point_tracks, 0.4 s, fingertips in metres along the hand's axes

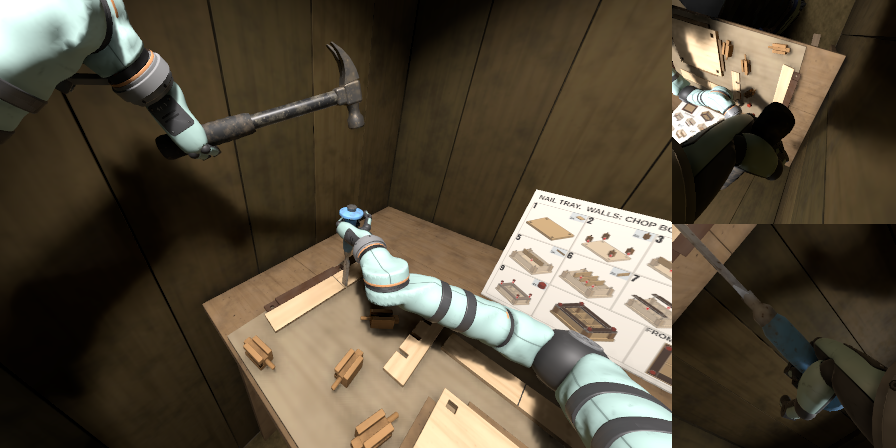R 52 -18 560, 33 -53 78, -93 -32 17, 0, tips -4 25 98, 18 33 62, 4 31 58. L -217 -135 395, -9 -13 99, -55 -82 -16, 0, tips 16 -52 82, 17 -31 61, 4 -32 62. Base. Head -9 21. Camera 475, 3 -86 -51
0: (341.3, 245.6, 0.466)
1: (360.5, 217.0, 0.558)
2: (352.6, 214.4, 0.562)
3 thumb: (-0.004, 0.025, 0.098)
4 index: (0.018, 0.033, 0.062)
5 middle: (0.004, 0.031, 0.058)
10: (161.8, 123.4, 0.276)
11: (203.7, 138.8, 0.393)
12: (211.2, 149.0, 0.397)
13 thumb: (0.016, -0.052, 0.082)
14 index: (0.017, -0.031, 0.061)
15 middle: (0.004, -0.032, 0.062)
base: (0.000, 0.000, 0.000)
head: (-0.157, 0.365)

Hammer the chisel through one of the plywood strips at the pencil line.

0: (341.1, 245.3, 0.466)
1: (360.4, 216.0, 0.557)
2: (352.5, 213.5, 0.561)
4 index: (0.018, 0.034, 0.059)
5 middle: (0.004, 0.033, 0.055)
10: (159.9, 123.4, 0.269)
11: (203.3, 138.3, 0.386)
12: (211.3, 148.5, 0.389)
13 thumb: (0.022, -0.066, 0.066)
14 index: (0.017, -0.030, 0.059)
15 middle: (0.004, -0.031, 0.056)
head: (-0.154, 0.366)
